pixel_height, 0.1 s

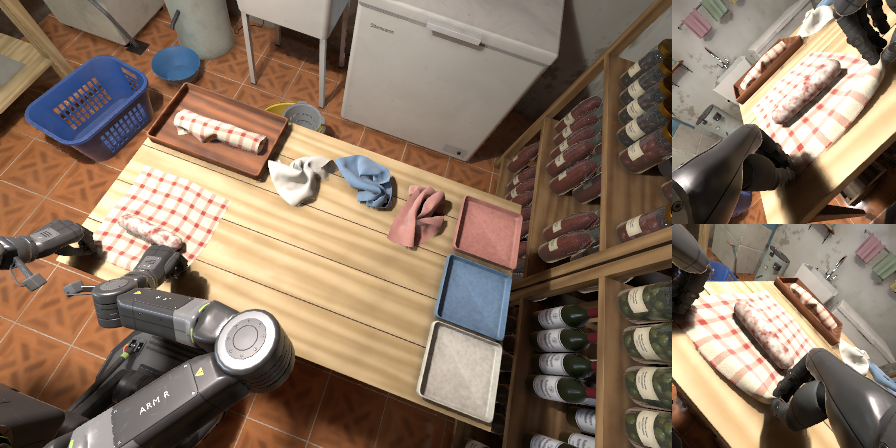R -344 820 201, 0 100 3, 8 -3 100, 0, tips 16 30 123, 21 45 124, 4 46 125, -12 47 122, -28 49 109. L -555 842 255, 1 100 3, -50 3 -86, 0, tips 15 -41 126, 22 -49 125, 4 -49 126, -13 -48 121, -28 -49 109. Base. Camera 858, 9 92 38, 100 -9 0

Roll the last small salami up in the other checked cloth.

R166268038500500500501t500503499i500499500m499499500r500501500l500500500 L088247017500502500500t501483495i499508497m501505497r500500500l500500500 B500500500
